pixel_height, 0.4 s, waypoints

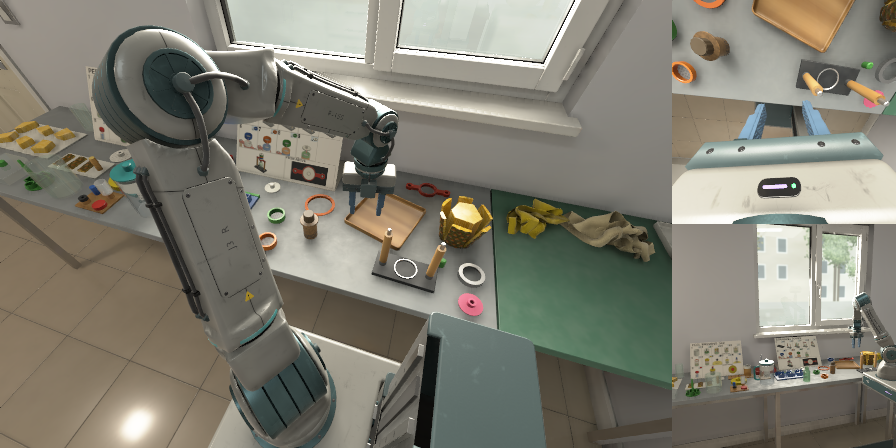R 72 500 488, 0 100 0, 99 0 -11, 52. Base. Head -72 49. Camera 733, 0 75 66, 100 0 0

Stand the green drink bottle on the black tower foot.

R314204220500448501500 B500500500
